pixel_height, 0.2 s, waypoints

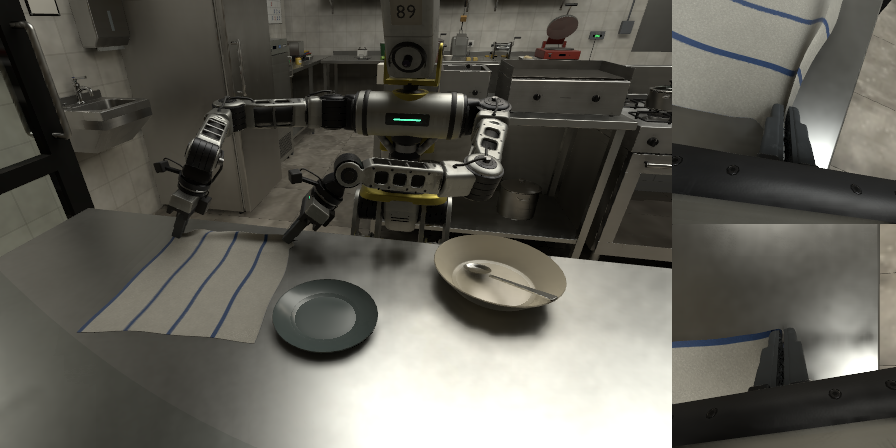R -380 437 763, -44 90 -1, 4 3 100, 3. L -114 436 733, -66 75 -3, -1 3 100, 4. Camera 453, -1 48 88, 100 1 0

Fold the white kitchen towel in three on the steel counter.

R177233010501500499502 L289239009500499498502
